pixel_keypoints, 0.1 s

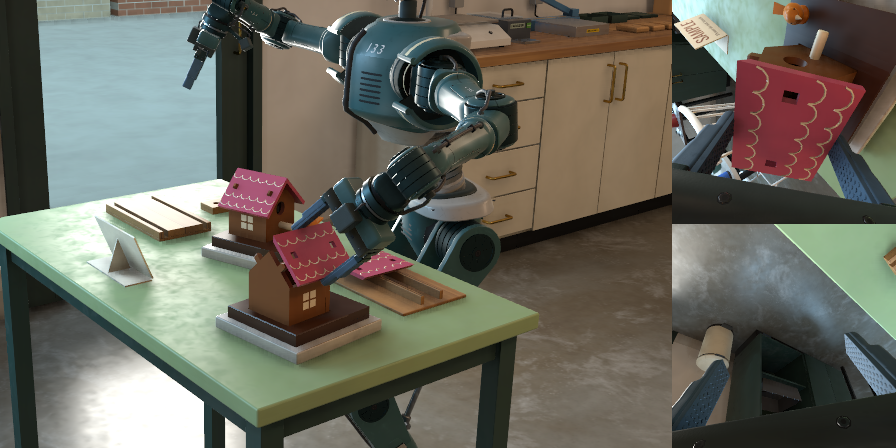R -338 -340 2395, -45 85 27, 2 32 -95, 110. L -31 42 1554, -68 55 49, 48 84 -27, 86. Base. Camera 678, 3 -95 -31

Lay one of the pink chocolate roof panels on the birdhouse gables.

R377213500 L529481504490587505459506502
